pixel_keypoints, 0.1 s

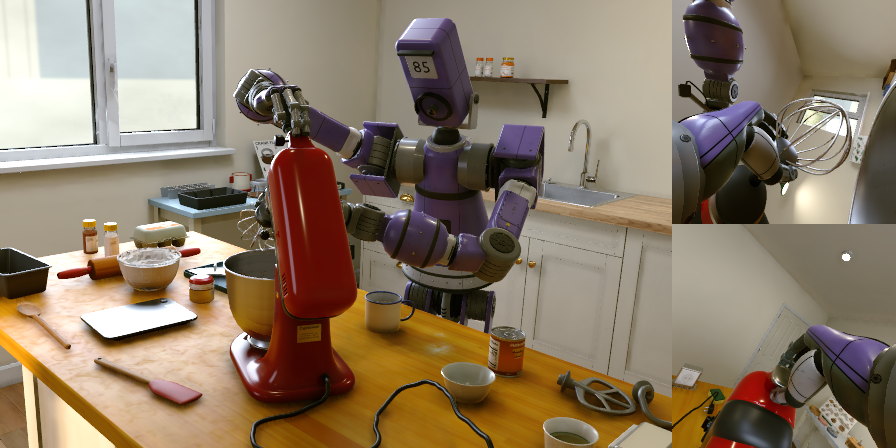R -65 -156 1183, 29 85 -44, 26 -51 -82, 28, tips 15 19 124, 22 63 125, 4 63 124, -11 43 55. L -132 -17 1337, -68 34 -65, 55 82 -15, 42, tips 14 -18 124, 22 -78 125, 4 -71 124, -13 -73 121. Base. Camera 587, 3 -97 -23

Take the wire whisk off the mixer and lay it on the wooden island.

R447293501462378495466361505t508534489i498484494m501482491r500500500 L475461506439502507427474506t501476494i499515498m500503499r500502500 B500500500
